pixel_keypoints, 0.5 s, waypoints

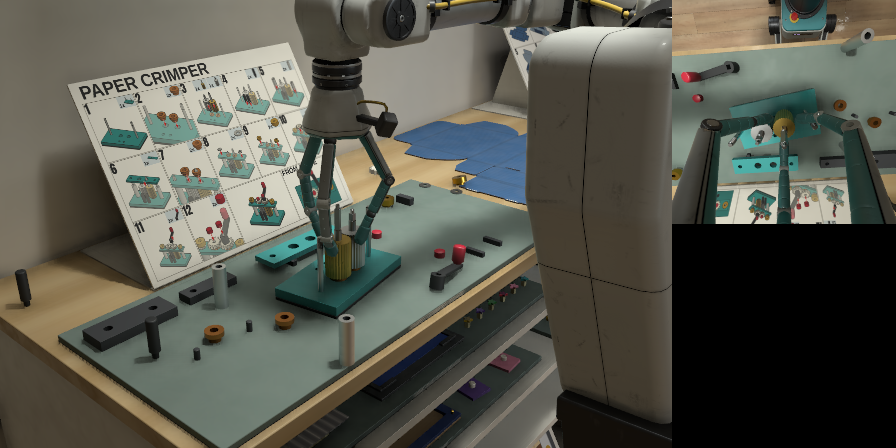R 3 19 952, 1 92 40, -97 11 -22, 42, tips 0 -28 199, 24 13 199, -24 14 199. Base. Camera 485, -1 -92 -40

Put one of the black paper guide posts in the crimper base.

R500362489525491490475499489t500498500i503502500m497501500 B500500500
